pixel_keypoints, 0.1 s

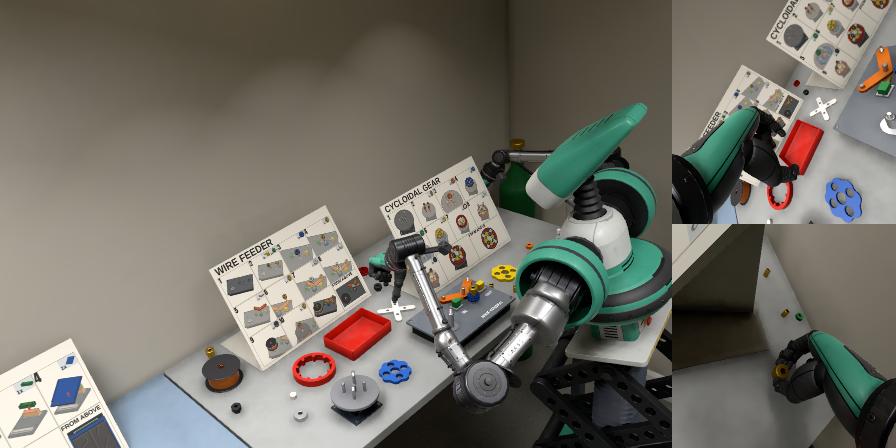R 469 -35 2357, 12 87 47, -99 8 11, 16, tips 15 32 123, 23 62 125, 6 62 125, -10 40 64, -21 39 57. L 135 161 1697, -4 85 53, 26 52 -81, 33, tips 15 -14 124, 15 -79 126, 7 -44 74, -10 -41 66, -21 -39 59. Base. Camera 1169, -12 -87 -48

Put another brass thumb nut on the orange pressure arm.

R634435500638482500631483499t504535484i497480492m499482491r500500497l501501498 L557536500558606498550585502t500500501i500500500m500499499r500500500l500500500 B500500500
